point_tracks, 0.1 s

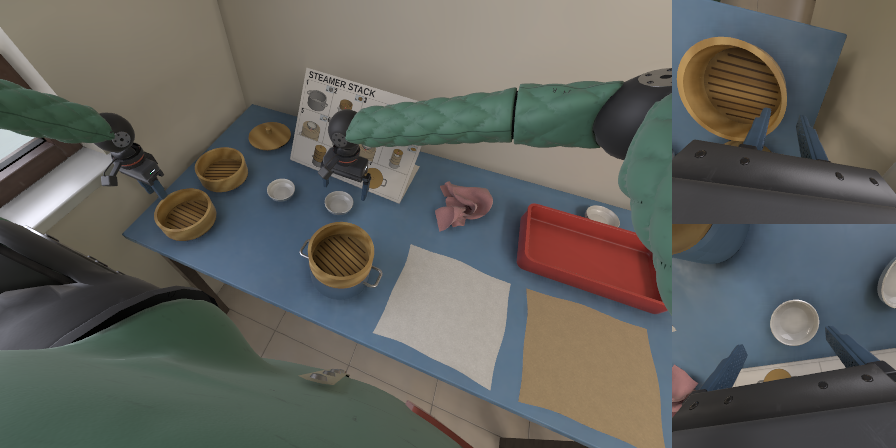R 26 -102 865, 0 57 82, -90 -35 25, 110. L -520 -93 860, 0 57 82, -90 -36 24, 37. Base. Head 25 55. Camera 754, 0 -57 -82
0: (344.9, 156.9, 0.766)
1: (364.5, 195.4, 0.849)
2: (323.8, 180.9, 0.881)
10: (132.1, 160.0, 0.762)
11: (147.8, 187.6, 0.867)
12: (162.8, 194.1, 0.853)
base: (0.000, 0.000, 0.000)
head: (0.435, 0.959)

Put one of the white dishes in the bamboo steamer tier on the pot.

0: (337.1, 157.0, 0.777)
1: (357.2, 194.9, 0.860)
2: (317.2, 180.5, 0.892)
10: (132.3, 160.1, 0.762)
11: (148.0, 187.6, 0.868)
12: (163.0, 194.2, 0.854)
head: (0.434, 0.959)
